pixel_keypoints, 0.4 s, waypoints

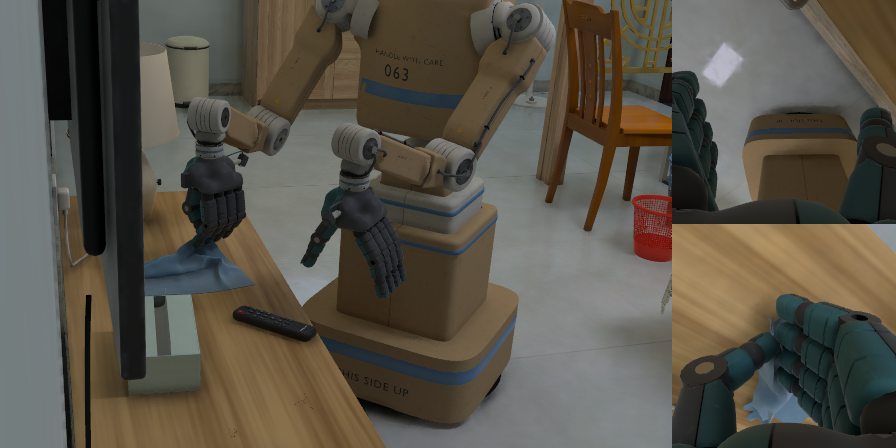R -279 18 1963, -5 93 37, 78 26 -57, 0, tips 0 -18 179, 43 3 183, 14 3 183, -14 3 183, -43 3 183. L 29 89 1814, -4 91 40, -89 -22 41, 156, tips 0 97 180, 43 -93 183, 14 -93 183, -14 -93 183, -43 -93 183. Camera 1268, 6 -93 -36

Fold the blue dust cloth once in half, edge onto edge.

R376433500372508499378512499t500518492i500493497m500493496r500493496l500493497 L516483500
